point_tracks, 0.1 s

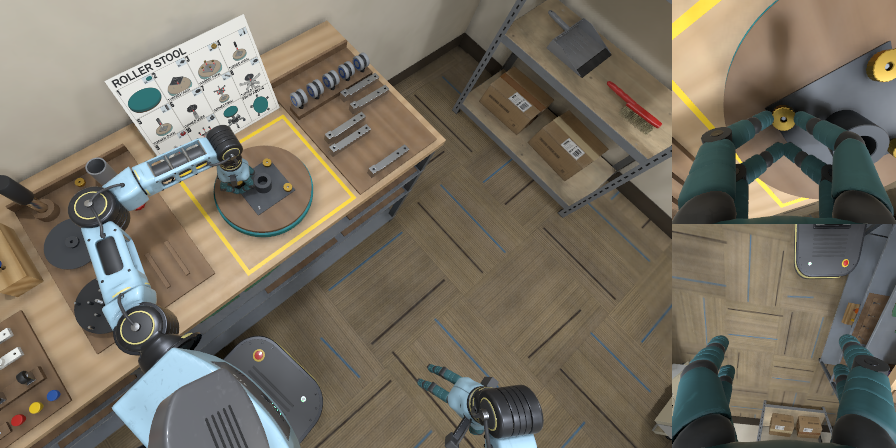R 237 353 761, -9 35 93, -75 -64 17, 112, tips 19 -66 131, 19 66 131, -19 66 131, -19 -66 131. L -285 -113 1102, -9 35 93, 98 -13 14, 19, tips 19 17 130, 19 -18 131, -19 -5 127, -19 6 127. Base. Camera 1861, 9 -35 -93
0: (478.3, 403.4, 0.649)
1: (478.4, 421.5, 0.750)
2: (426.3, 374.6, 0.772)
3: (0.019, -0.066, 0.131)
4: (0.019, 0.066, 0.131)
5: (-0.019, 0.066, 0.131)
6: (-0.019, -0.066, 0.131)
10: (230.7, 164.0, 0.990)
11: (244.5, 183.6, 1.105)
12: (230.8, 185.2, 1.099)
13: (0.019, 0.017, 0.130)
14: (0.019, -0.018, 0.131)
15: (-0.019, -0.005, 0.127)
16: (-0.019, 0.006, 0.127)
base: (0.000, 0.000, 0.000)

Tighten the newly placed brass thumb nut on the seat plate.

0: (478.3, 403.6, 0.649)
1: (478.4, 421.7, 0.749)
2: (426.3, 374.7, 0.772)
10: (229.8, 163.9, 0.990)
11: (241.1, 184.3, 1.103)
12: (232.6, 184.5, 1.100)
13: (0.019, -0.004, 0.121)
14: (0.019, 0.015, 0.113)
15: (-0.019, 0.013, 0.115)
16: (-0.019, -0.013, 0.115)
